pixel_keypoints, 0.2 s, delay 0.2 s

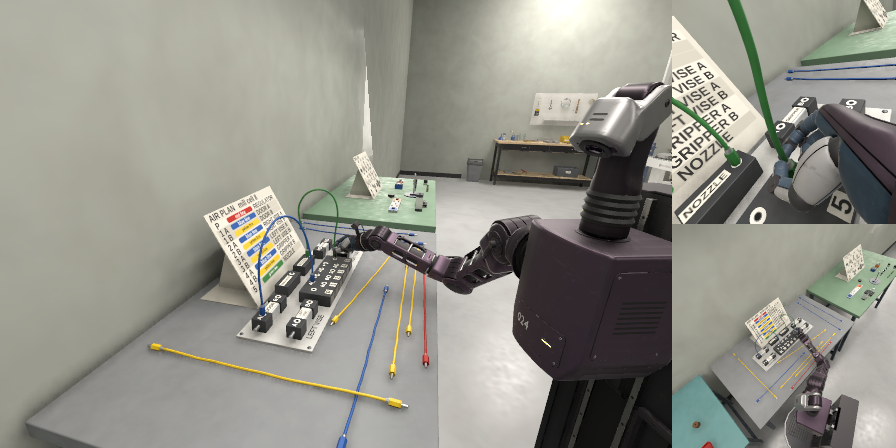R -14 92 1193, -85 50 17, 1 -32 95, 0, tips 15 30 90, 16 44 91, 6 38 52, -8 36 46, -19 36 43. Base. Camera 541, 2 -95 -31

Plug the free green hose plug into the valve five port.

R524513502496541498496536506t504523485i505481484m500500500r500500501l500500500 B500500500
